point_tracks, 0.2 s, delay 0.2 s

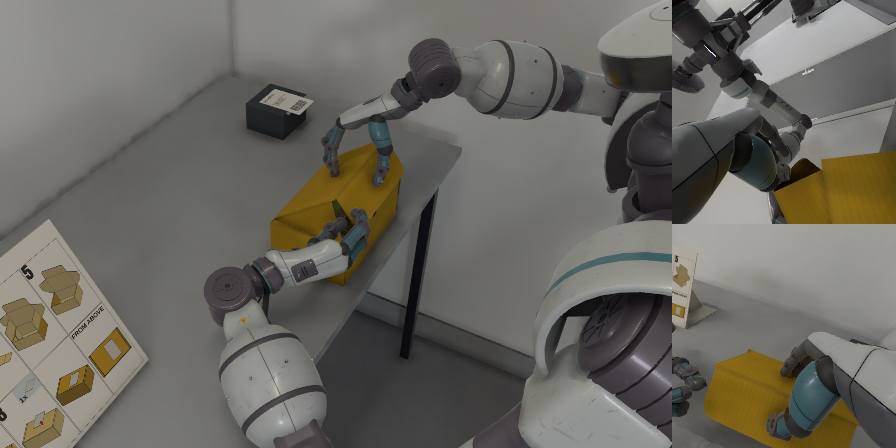R 38 -103 1408, -12 91 39, -90 -27 35, 73, tips 22 11 153, 30 98 156, 5 110 154. L 13 2 1303, 34 -58 74, -88 7 46, 13, tips 20 -53 151, 29 -88 156, 5 -86 156. Base. Camera 1810, 4 -76 -65
0: (362.7, 110.6, 1.362)
1: (376.1, 176.2, 1.392)
2: (333.0, 164.7, 1.425)
3: (0.022, 0.011, 0.153)
4: (0.030, 0.098, 0.156)
5: (0.005, 0.110, 0.154)
10: (318.2, 265.9, 1.214)
11: (334.0, 224.8, 1.310)
12: (350.2, 223.6, 1.295)
13: (0.020, -0.053, 0.151)
14: (0.029, -0.088, 0.156)
15: (0.005, -0.086, 0.156)
base: (0.000, 0.000, 0.000)

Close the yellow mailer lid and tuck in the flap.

0: (362.2, 111.6, 1.364)
1: (378.8, 177.8, 1.391)
2: (330.1, 165.0, 1.428)
3: (0.019, 0.003, 0.154)
4: (0.030, 0.102, 0.155)
5: (0.006, 0.113, 0.155)
10: (314.1, 271.4, 1.206)
11: (330.0, 229.8, 1.302)
12: (347.1, 228.6, 1.286)
13: (0.020, -0.054, 0.150)
14: (0.029, -0.089, 0.155)
15: (0.006, -0.089, 0.155)
